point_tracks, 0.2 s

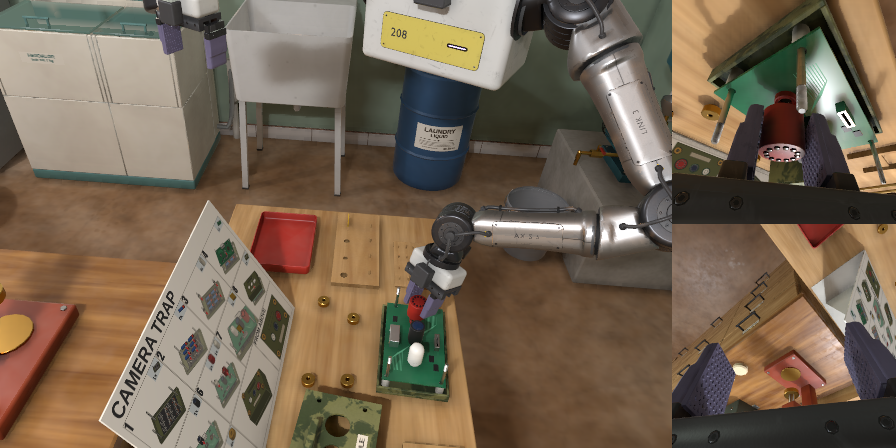R -246 -299 880, -4 78 63, 84 37 -40, 94. L 164 152 972, -27 85 46, 60 52 -60, 35. Base. Camera 803, 4 -78 -63
0: (183.1, -24.1, 0.805)
1: (169.9, 43.3, 0.903)
2: (217.6, 58.7, 0.857)
10: (443.3, 250.7, 0.916)
11: (430.6, 311.0, 0.955)
12: (410.5, 293.5, 0.988)
base: (0.000, 0.000, 0.000)

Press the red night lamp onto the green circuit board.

0: (183.0, -24.2, 0.804)
1: (169.8, 43.2, 0.903)
2: (217.5, 58.6, 0.857)
10: (442.3, 252.2, 0.919)
11: (428.2, 311.0, 0.960)
12: (411.0, 296.0, 0.988)
